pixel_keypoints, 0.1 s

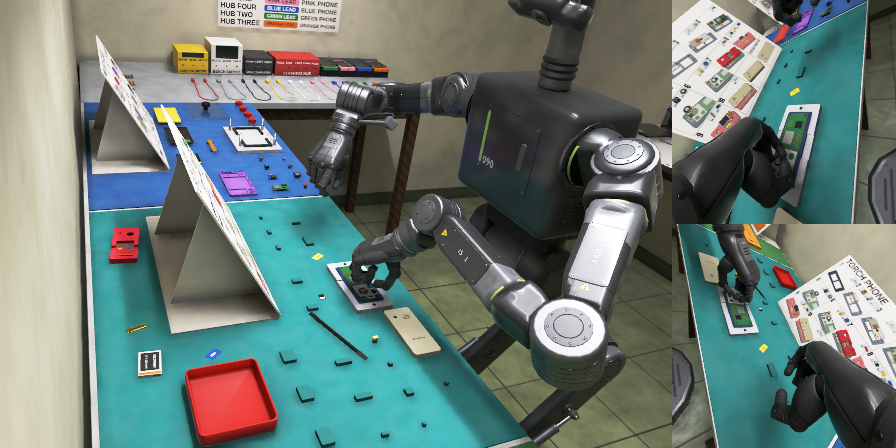R -15 -68 1263, -12 87 47, -45 37 -81, 11, tips 17 28 107, 17 66 108, 6 43 74, -10 40 66, -21 39 59. L 67 124 1091, -11 88 47, 91 28 -32, 0, tips 17 -35 106, 19 -55 108, 7 -44 69, -10 -41 61, -21 -40 55. Base. Camera 634, 12 -88 -47

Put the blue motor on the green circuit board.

R499380500495451498490457502t500500500i500500500m500500500r500500499l500500500 L540512509537593507525587509t500497498i500503498m500500501r500501500l500500501
